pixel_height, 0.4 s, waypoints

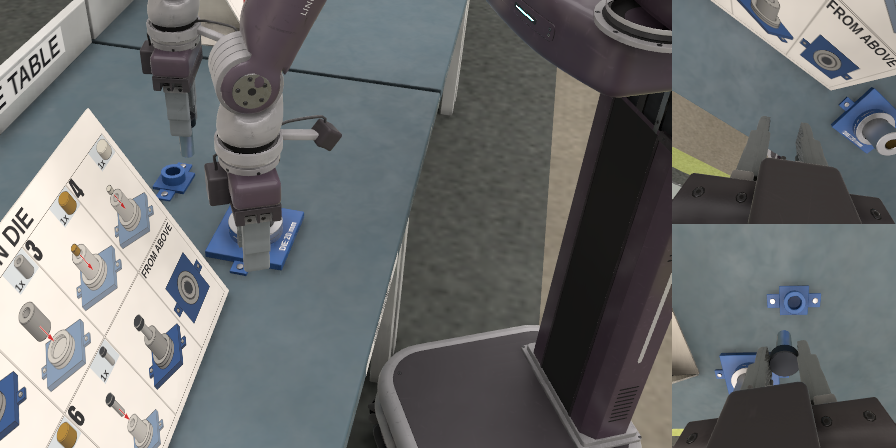R -198 649 1008, 0 100 0, 6 0 100, 31. L -77 629 714, 0 100 0, -25 0 97, 32. Base. Camera 781, 2 64 77, 100 -3 0

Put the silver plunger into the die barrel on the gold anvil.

R238129171500500499490 L253247151500500500500 B500500500
